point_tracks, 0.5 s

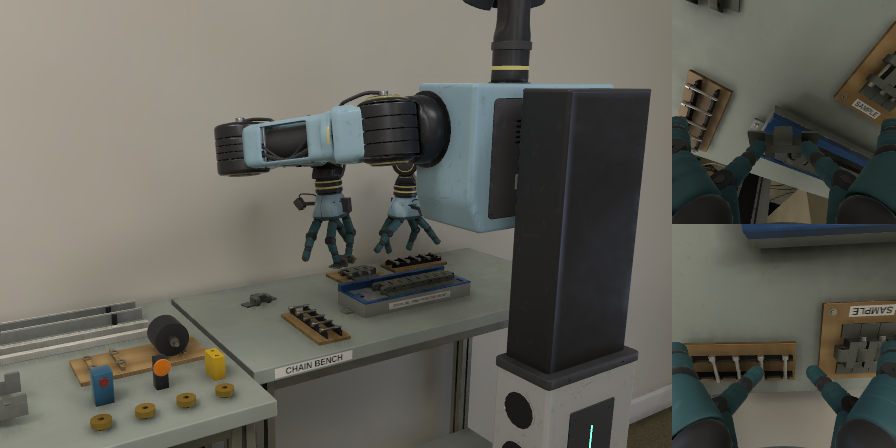R 172 61 1650, -1 98 21, -87 10 -49, 112, tips 19 -92 115, 19 92 115, -19 32 132, -19 -30 131. L -2 64 1434, 10 98 16, 49 -18 85, 112, tips 19 92 115, 19 -91 115, -19 -27 133, -19 25 133. Base. Camera 483, 1 -98 -22
0: (404.1, 200.5, 1.625)
1: (423.5, 244.1, 1.683)
2: (381.0, 250.2, 1.618)
3: (0.019, -0.092, 0.115)
4: (0.019, 0.092, 0.115)
5: (-0.019, 0.032, 0.132)
6: (-0.019, -0.030, 0.131)
10: (329.0, 198.4, 1.416)
11: (348.4, 245.9, 1.490)
12: (319.0, 259.1, 1.378)
13: (0.019, 0.092, 0.115)
14: (0.019, -0.091, 0.115)
15: (-0.019, -0.027, 0.133)
16: (-0.019, 0.025, 0.133)
base: (0.000, 0.000, 0.000)

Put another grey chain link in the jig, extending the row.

0: (404.2, 200.5, 1.625)
1: (423.5, 244.1, 1.683)
2: (381.1, 250.2, 1.618)
10: (349.2, 198.7, 1.404)
11: (378.8, 251.4, 1.437)
12: (322.2, 256.1, 1.394)
15: (-0.019, -0.013, 0.130)
16: (-0.019, 0.011, 0.130)
